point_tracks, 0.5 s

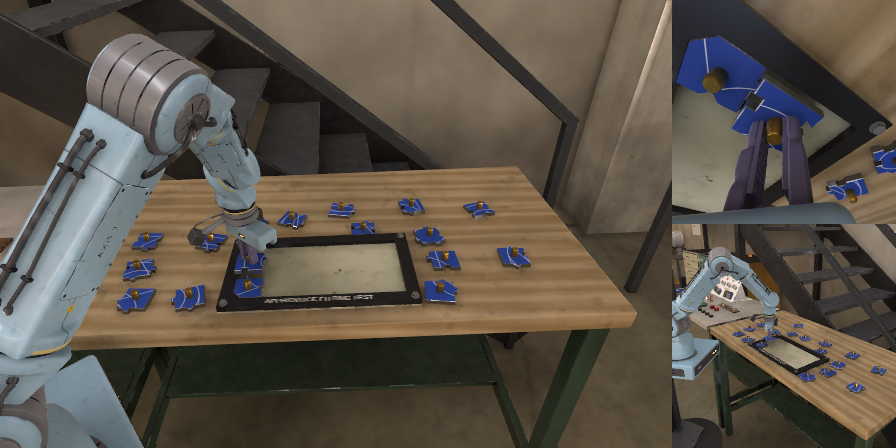R -181 61 890, 2 83 56, -77 -35 54, 13. Base. Camera 594, -3 -83 -56
0: (237.3, 202.9, 0.823)
1: (251.3, 256.3, 0.881)
2: (240.7, 250.1, 0.899)
base: (0.000, 0.000, 0.000)

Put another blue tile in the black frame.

0: (238.0, 206.4, 0.827)
1: (249.9, 258.1, 0.889)
2: (243.4, 254.3, 0.900)
